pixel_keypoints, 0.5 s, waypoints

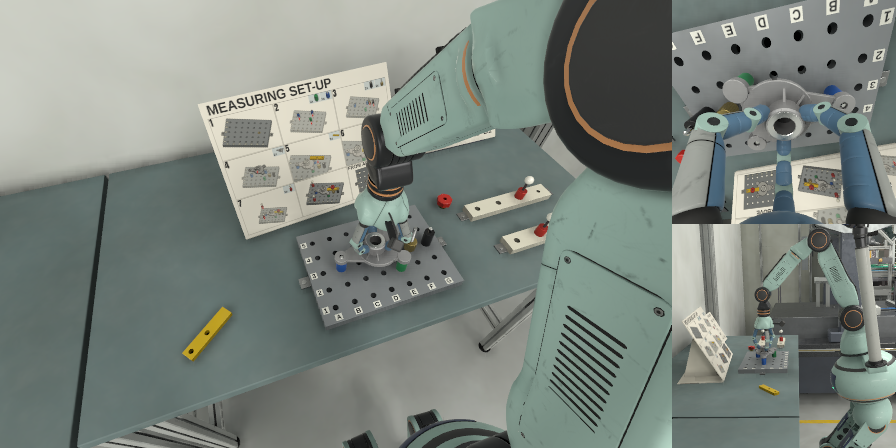R 80 33 657, 0 61 79, -93 -29 22, 36, tips 0 -26 146, 23 14 146, -22 12 146. Base. Head -18 52. Camera 624, 0 -62 -79

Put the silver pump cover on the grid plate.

R545467506553533504523519506t500496500i503502500m497502500 B500500500 E501500
